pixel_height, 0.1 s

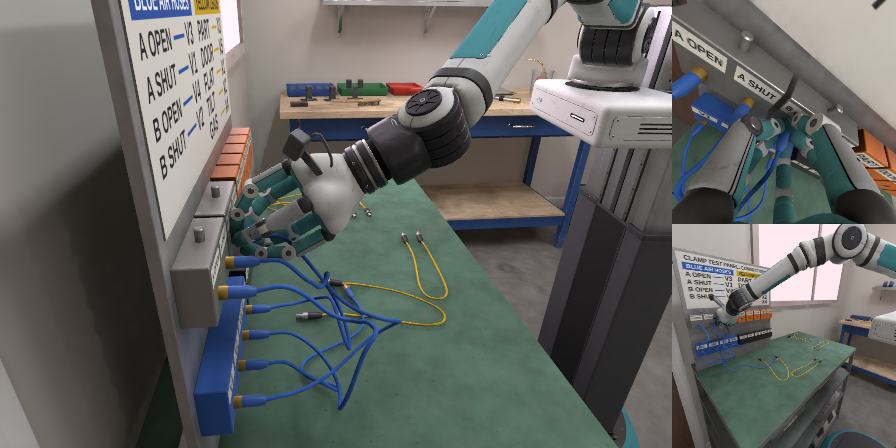R -106 246 461, -86 50 -9, 5 27 96, 12, tips 0 -12 145, 13 -3 145, 7 13 146, -10 13 147, -14 -3 147. Base. Camera 520, 0 45 90, 100 -1 0

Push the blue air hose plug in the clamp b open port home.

R244234274500500500510t500492500i508497500m506506500r497505499l493497498 B500500500
